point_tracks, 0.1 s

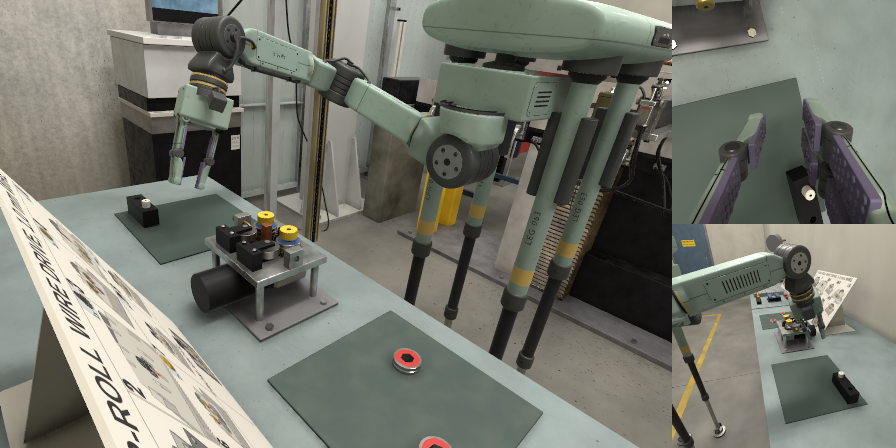R -257 -83 716, -22 98 2, -80 -17 -57, 30. Base. Camera 390, 9 -90 -43
0: (202.6, 108.0, 0.714)
1: (202.2, 178.7, 0.731)
2: (173.2, 171.9, 0.702)
base: (0.000, 0.000, 0.000)

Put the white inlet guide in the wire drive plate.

0: (205.2, 110.7, 0.711)
1: (197.5, 180.2, 0.737)
2: (169.2, 171.8, 0.708)
